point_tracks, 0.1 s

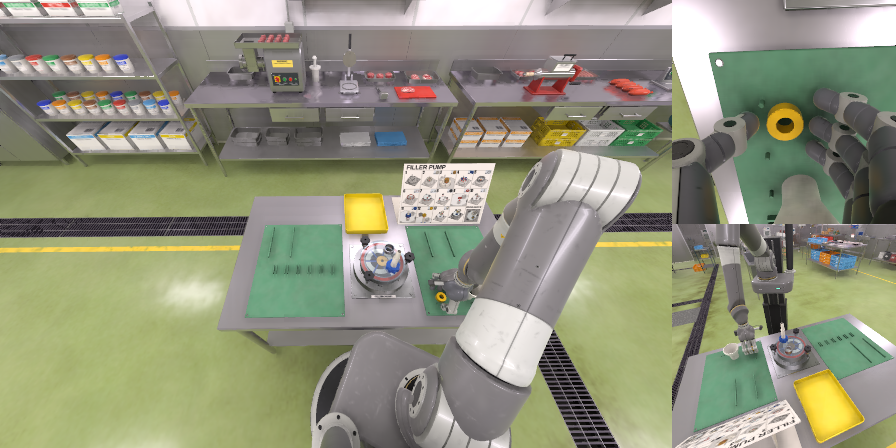R 425 289 894, 0 58 81, 7 -81 58, 51, tips 0 -38 175, 30 37 178, 0 36 178, -30 36 178. Base. Camera 911, 0 -60 -80
0: (454.4, 284.5, 0.797)
1: (443.3, 304.4, 0.874)
2: (439.7, 286.7, 0.915)
3: (0.000, -0.038, 0.175)
4: (0.030, 0.037, 0.178)
5: (0.000, 0.036, 0.178)
6: (-0.030, 0.036, 0.178)
base: (0.000, 0.000, 0.000)

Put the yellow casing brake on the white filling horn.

0: (453.6, 284.9, 0.802)
1: (442.6, 304.7, 0.879)
2: (438.9, 286.4, 0.922)
3: (0.000, -0.041, 0.176)
4: (0.030, 0.036, 0.178)
